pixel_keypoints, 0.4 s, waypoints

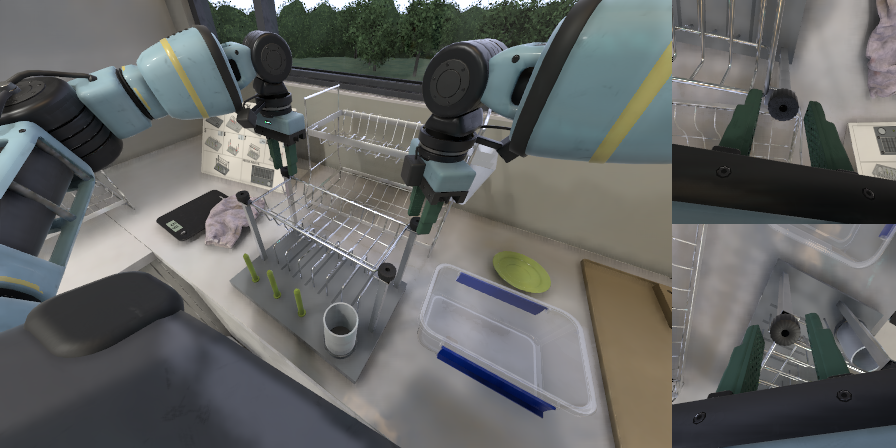R 146 -10 394, 0 73 68, 8 68 -73, 38. L -120 -136 529, 0 73 68, -80 -41 44, 38. Base. Head 26 43. Camera 1354, 0 -73 -68

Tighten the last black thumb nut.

R621379280584479339600518319 L412307376418396399436406394 B500500500
